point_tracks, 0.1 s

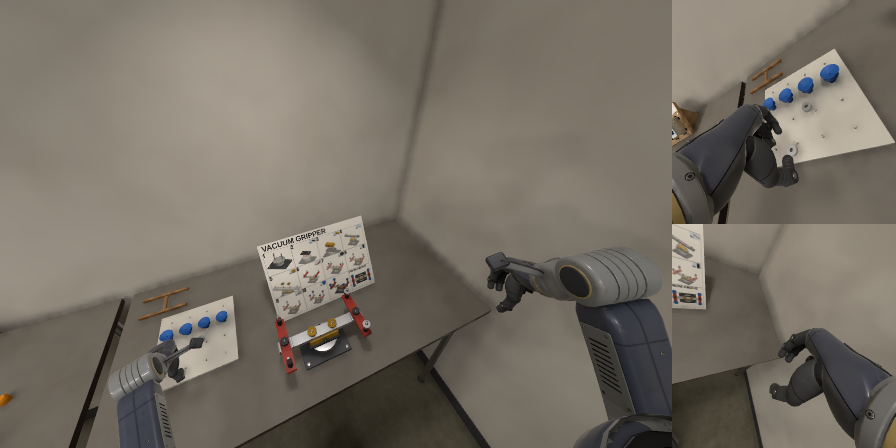R 366 161 503, 0 79 61, 33 -58 75, 44, tips 15 18 124, 24 76 125, 6 76 125, -10 40 66, -22 39 59. L -457 413 655, 0 79 61, 62 48 -62, 23, tips 17 -21 106, 17 -73 108, 6 -44 74, -10 -40 66, -22 -39 60. Base. Camera 802, 0 -79 -61
0: (525.6, 257.7, 0.430)
1: (500.9, 306.9, 0.480)
2: (494.8, 283.7, 0.527)
3: (0.015, 0.018, 0.124)
4: (0.024, 0.076, 0.125)
5: (0.006, 0.076, 0.125)
6: (-0.010, 0.040, 0.066)
7: (-0.022, 0.039, 0.059)
10: (158.9, 345.5, 0.581)
11: (180.2, 370.7, 0.642)
12: (177.4, 358.1, 0.668)
13: (0.017, -0.021, 0.106)
14: (0.017, -0.073, 0.108)
15: (0.006, -0.044, 0.074)
16: (-0.010, -0.040, 0.066)
17: (-0.022, -0.039, 0.060)
base: (0.000, 0.000, 0.000)

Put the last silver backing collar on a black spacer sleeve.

0: (525.6, 257.7, 0.430)
1: (500.9, 307.0, 0.479)
2: (494.8, 283.6, 0.527)
5: (0.006, 0.077, 0.125)
7: (-0.021, 0.039, 0.059)
10: (153.9, 350.3, 0.591)
11: (175.2, 374.7, 0.652)
12: (172.5, 361.9, 0.678)
13: (0.017, -0.020, 0.106)
16: (-0.010, -0.040, 0.065)
17: (-0.021, -0.039, 0.059)
